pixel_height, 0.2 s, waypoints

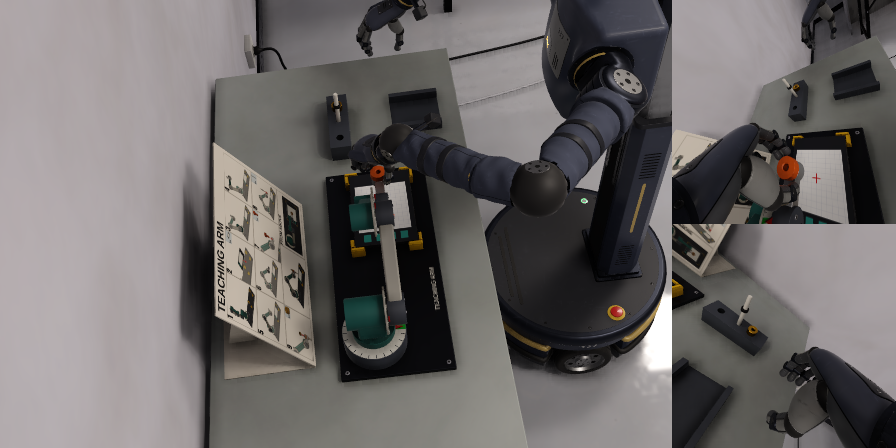R -58 1494 1573, 0 100 -1, -100 0 -7, 52, tips 15 13 124, 21 80 126, 4 80 125, -12 81 122, -28 82 109. L -78 1455 1157, 0 100 -1, 60 -1 -80, 41, tips 15 -19 124, 23 -74 126, 6 -75 125, -10 -40 66, -21 -39 60. Base. Camera 1625, -9 81 57, 99 12 0

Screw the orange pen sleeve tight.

R382047131500500500499t501499500i500499500m500499500r500500500l500500500 L378170170501471501501t500500500i500500500m500500500r500500500l501500500
